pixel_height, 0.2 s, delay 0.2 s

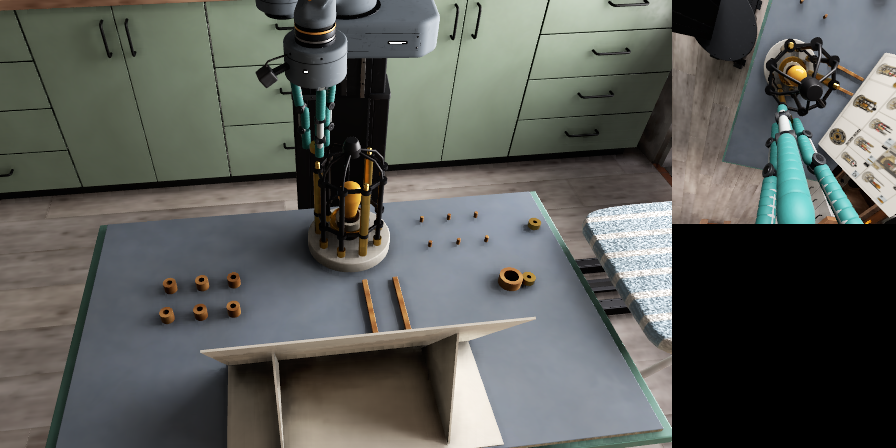R -30 607 848, 0 100 0, 96 0 -28, 24. Base. Camera 863, 0 69 72, 100 -1 0

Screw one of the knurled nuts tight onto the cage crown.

R316148242500500500494 B500500500
